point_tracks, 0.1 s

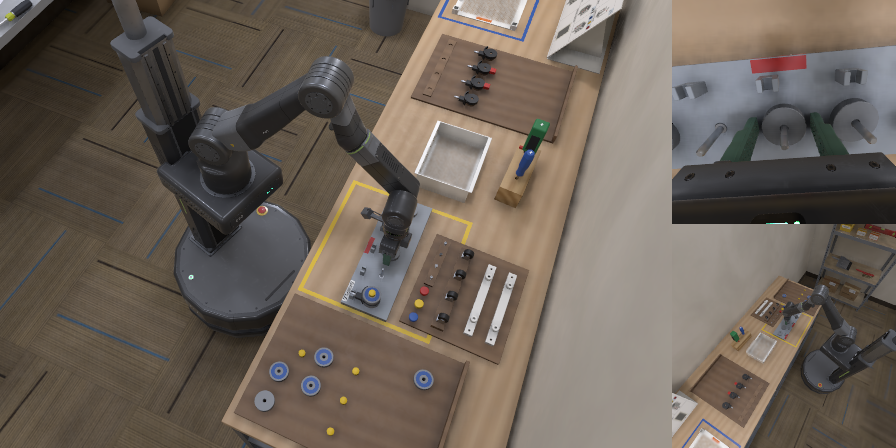R 158 79 1553, -1 50 86, 40 -79 46, 61. Base. Camera 2189, 0 -50 -86
0: (394.2, 229.9, 1.450)
1: (385.0, 262.1, 1.535)
2: (394.9, 239.2, 1.572)
base: (0.000, 0.000, 0.000)

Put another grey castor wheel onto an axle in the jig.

0: (395.1, 225.5, 1.431)
1: (385.7, 258.4, 1.516)
2: (395.8, 235.3, 1.553)
